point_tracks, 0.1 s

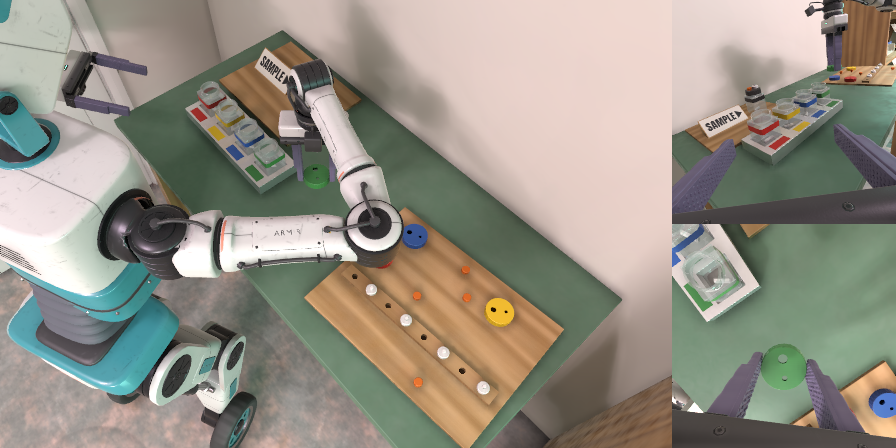R -41 -107 1107, 0 54 84, 100 2 -2, 56. L -487 -323 1245, 97 19 12, -10 84 -53, 128. Base. Camera 996, 0 -54 -84
0: (313.5, 134.5, 1.006)
1: (297.8, 172.5, 1.107)
2: (333.4, 173.2, 1.106)
10: (80.7, 77.5, 1.230)
11: (122.6, 111.1, 1.206)
12: (141.5, 67.9, 1.285)
base: (0.000, 0.000, 0.000)

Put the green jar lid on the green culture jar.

0: (294.9, 120.5, 1.018)
1: (281.7, 161.2, 1.117)
2: (315.8, 158.0, 1.121)
10: (80.7, 77.5, 1.231)
11: (122.5, 111.1, 1.206)
12: (141.5, 67.9, 1.285)
